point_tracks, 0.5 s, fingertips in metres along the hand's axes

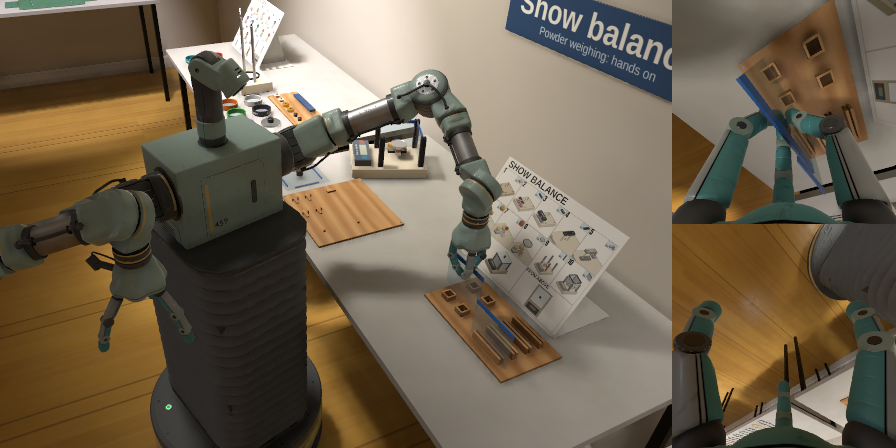R -337 179 1047, -2 82 58, 77 -36 53, 142, tips 0 -82 147, 71 41 147, -71 41 147. L 317 118 1431, -2 82 57, 90 -23 36, 0, tips 0 10 146, 6 -4 146, -6 -4 146. Base. Camera 1029, 2 -82 -58
0: (136.1, 271.2, 0.977)
1: (103.6, 343.4, 1.003)
2: (188.3, 303.1, 1.090)
3 thumb: (0.000, -0.082, 0.147)
4 index: (0.071, 0.041, 0.147)
5 middle: (-0.071, 0.041, 0.147)
10: (471.4, 231.6, 1.362)
11: (467.2, 270.1, 1.434)
12: (460.5, 272.2, 1.427)
13 thumb: (0.000, 0.010, 0.146)
14 index: (0.006, -0.004, 0.146)
15 middle: (-0.006, -0.004, 0.146)
base: (0.000, 0.000, 0.000)

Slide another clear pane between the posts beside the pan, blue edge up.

0: (136.5, 270.9, 0.978)
1: (104.1, 343.1, 1.004)
2: (188.7, 302.9, 1.090)
10: (471.7, 231.5, 1.363)
11: (467.5, 269.9, 1.435)
12: (460.8, 272.0, 1.428)
13 thumb: (0.000, -0.001, 0.141)
14 index: (-0.007, 0.004, 0.138)
15 middle: (0.006, 0.004, 0.138)
base: (-0.138, 0.027, -0.002)
